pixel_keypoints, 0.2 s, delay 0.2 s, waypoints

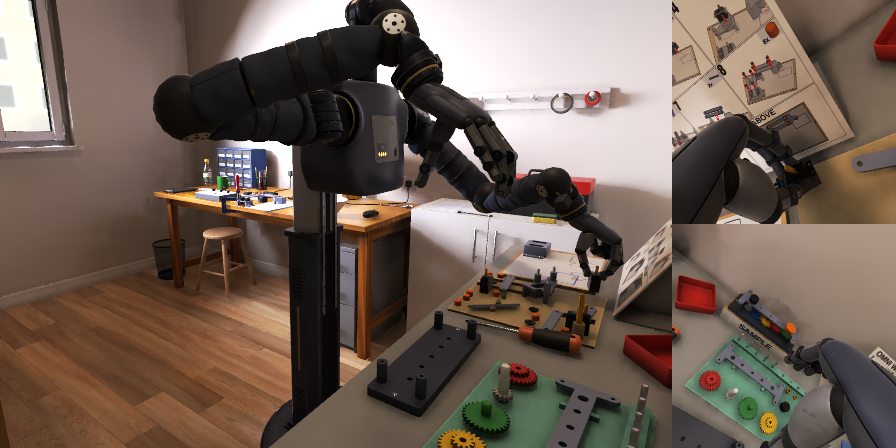R 172 -57 575, 0 97 23, 81 13 -57, 96, tips 15 -12 123, 21 106 124, 4 106 125, -13 107 122, -28 104 102. L 586 109 939, 1 97 22, -90 -9 43, 13, tips 16 -31 124, 24 -60 125, 7 -59 125, -9 -40 59, -21 -39 54. Base. Camera 388, 0 -97 -22

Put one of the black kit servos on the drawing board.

R629302502584433501666442501t500500500 L755478544745552539754552549t503474490i497514494m499514493r499499498l500500499 B500500500
